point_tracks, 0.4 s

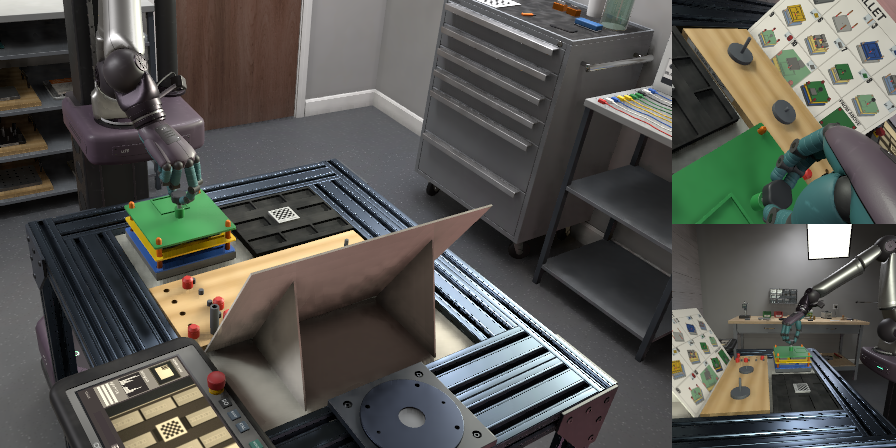R -291 -58 1298, -11 85 52, 82 37 -44, 21, tips 16 28 124, 23 63 125, 7 64 125, -10 43 56, -22 42 51. Base. Camera 1643, 9 -84 -53
0: (177.9, 132.8, 1.236)
1: (170.8, 188.0, 1.307)
2: (186.5, 195.6, 1.290)
3: (0.016, 0.028, 0.124)
4: (0.023, 0.063, 0.125)
5: (0.007, 0.064, 0.125)
6: (-0.010, 0.043, 0.056)
7: (-0.022, 0.042, 0.051)
base: (0.000, 0.000, 0.000)

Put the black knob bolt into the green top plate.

0: (177.8, 135.3, 1.239)
1: (173.6, 191.7, 1.307)
2: (183.5, 196.5, 1.296)
3: (0.017, 0.047, 0.119)
4: (0.022, 0.055, 0.123)
5: (0.006, 0.052, 0.119)
6: (-0.011, 0.043, 0.056)
7: (-0.021, 0.042, 0.051)
base: (0.000, 0.000, 0.001)
